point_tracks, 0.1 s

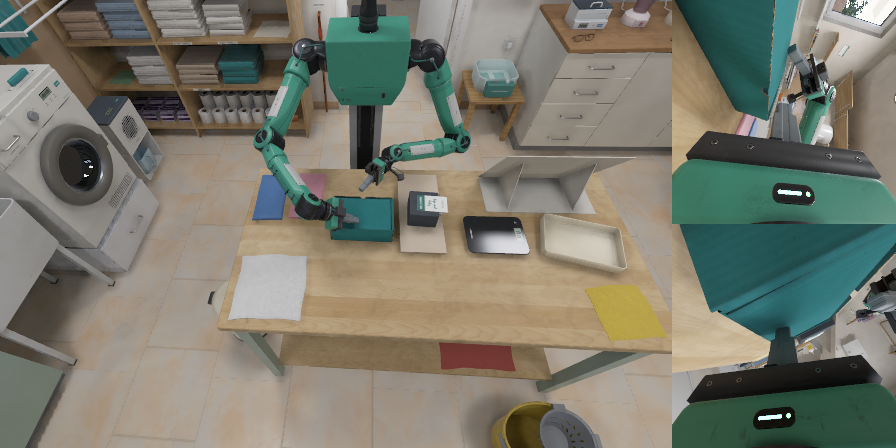R 70 -14 1252, 80 22 56, 5 -95 31, 0. L 104 -143 1329, -62 71 -33, -6 -46 -88, 0. Base. Camera 1988, -5 -58 -81
0: (327.8, 211.5, 1.184)
1: (353.7, 221.8, 1.249)
2: (353.9, 216.7, 1.255)
10: (378.9, 167.0, 1.369)
11: (361.4, 185.4, 1.320)
12: (361.3, 188.2, 1.338)
base: (0.000, 0.000, 0.000)

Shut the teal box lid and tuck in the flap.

0: (327.9, 210.0, 1.179)
1: (353.6, 220.7, 1.244)
2: (353.8, 215.6, 1.251)
10: (382.2, 166.2, 1.372)
11: (364.8, 183.2, 1.316)
12: (364.6, 188.1, 1.346)
